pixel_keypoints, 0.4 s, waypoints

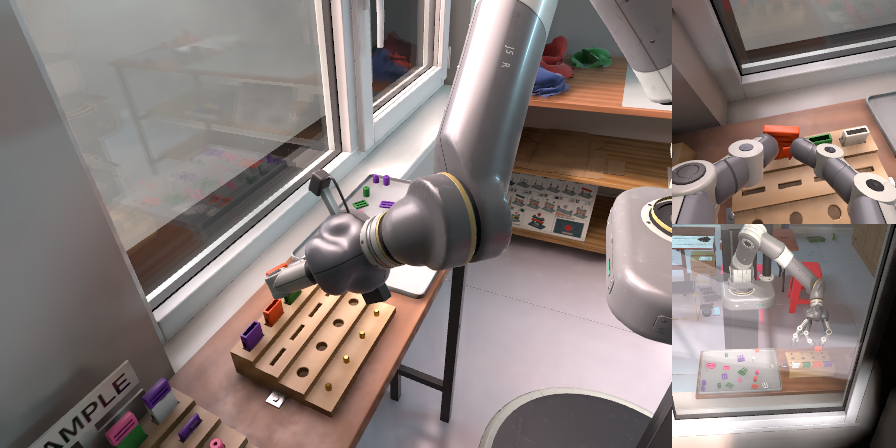R -63 67 618, -63 26 73, 65 -34 68, 10, tips 0 -17 176, 30 110 167, 0 16 178, -30 114 166. Camera 552, -8 -82 -56

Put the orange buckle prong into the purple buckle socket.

R494596485422606472431592462t500503498i500500500m500496498r500500500
